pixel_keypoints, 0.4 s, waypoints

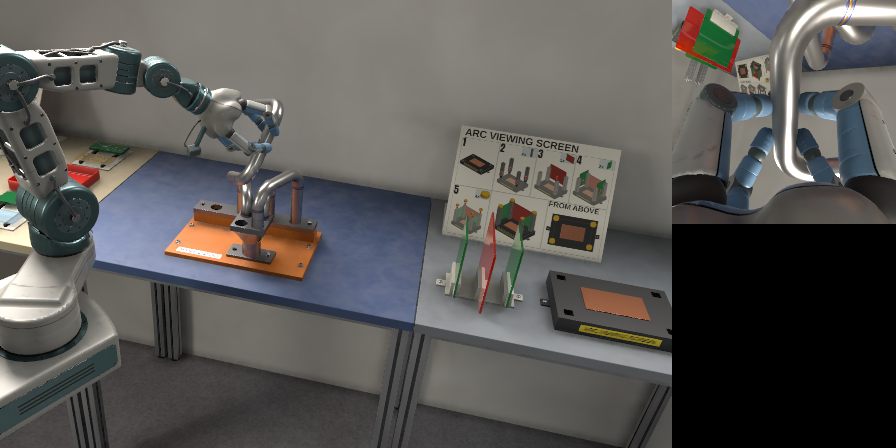R -156 -188 1329, 71 36 61, -11 -79 60, 36, tips 0 -27 156, 29 0 157, 0 29 157, -27 0 156. Base. Camera 1695, 9 -86 -50

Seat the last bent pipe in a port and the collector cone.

R356356529410383524404375523t500524487i462500477m498463477r534501480 B500500500
